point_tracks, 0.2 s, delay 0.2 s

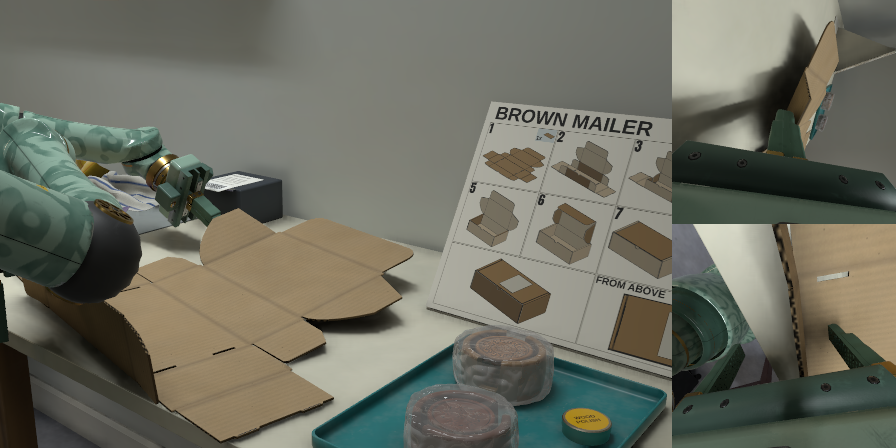R -362 119 1009, -1 96 27, 74 -17 65, 109. L -183 4 1280, 70 62 -36, 32 -72 -61, 0. Base. Camera 1196, 0 -96 -28
0: (40.2, 226.2, 0.977)
1: (-3.7, 330.9, 0.967)
2: (95.9, 305.5, 1.052)
10: (173.5, 181.0, 1.323)
11: (222.1, 221.2, 1.274)
12: (219.2, 230.2, 1.286)
base: (0.000, 0.000, 0.000)

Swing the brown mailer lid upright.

0: (43.3, 230.9, 0.981)
1: (-4.3, 334.5, 0.967)
2: (96.0, 311.8, 1.054)
10: (173.4, 176.5, 1.320)
11: (221.4, 210.4, 1.260)
12: (219.2, 220.5, 1.271)
